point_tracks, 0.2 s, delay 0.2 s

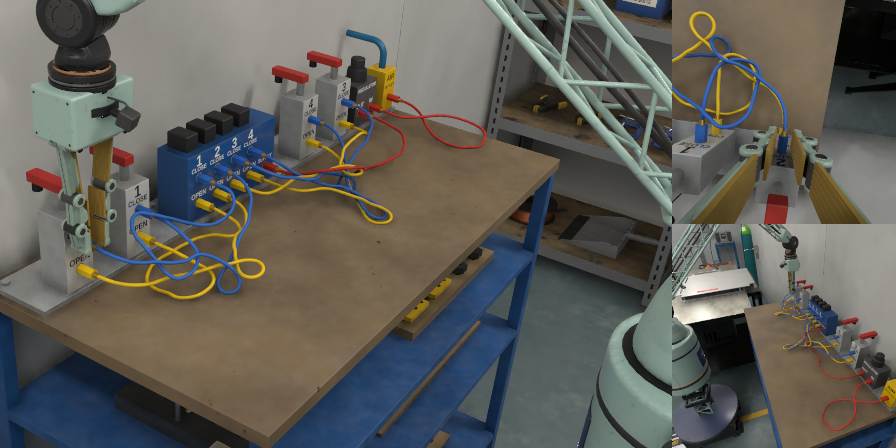R -365 14 1371, -9 87 48, -52 37 -77, 24. Base. Camera 823, 9 -87 -48
0: (85.5, 159.1, 1.314)
1: (99.8, 226.6, 1.389)
2: (78.1, 238.0, 1.354)
base: (0.000, 0.000, 0.000)

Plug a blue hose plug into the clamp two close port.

0: (107.1, 139.3, 1.273)
1: (120.8, 209.9, 1.348)
2: (98.9, 221.3, 1.313)
